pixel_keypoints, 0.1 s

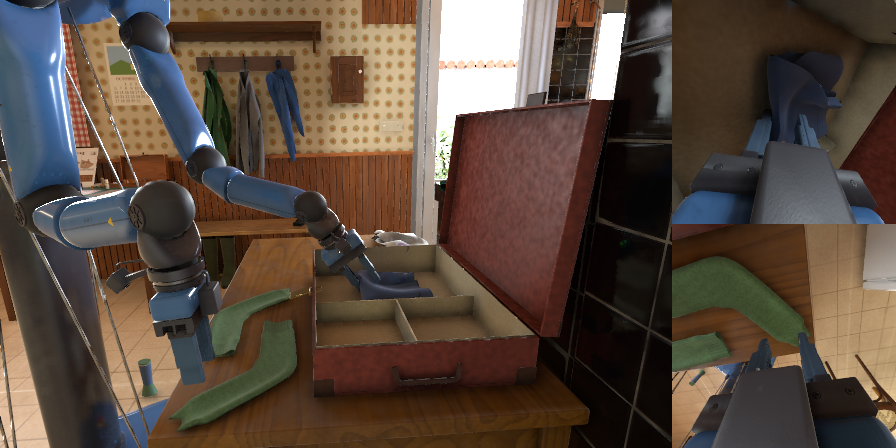R -194 197 526, 11 96 25, 6 24 -97, 40. L 75 136 882, 59 77 23, 80 -59 -10, 35. Base. Camera 388, -2 -97 -24

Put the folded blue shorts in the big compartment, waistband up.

R345589500 L498522497 B500500500
